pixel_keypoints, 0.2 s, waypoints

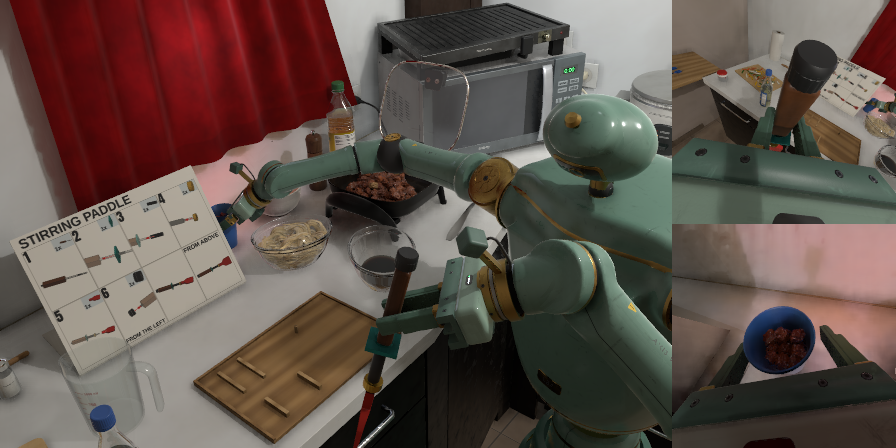R -290 -6 1683, -72 48 50, 24 -51 83, 96. L 66 109 788, -87 26 42, 25 -51 82, 26. Base. Camera 1801, -8 -86 -51

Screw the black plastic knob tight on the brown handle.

R417460500377512500395478500 L651603500556626486553642513 B500500500
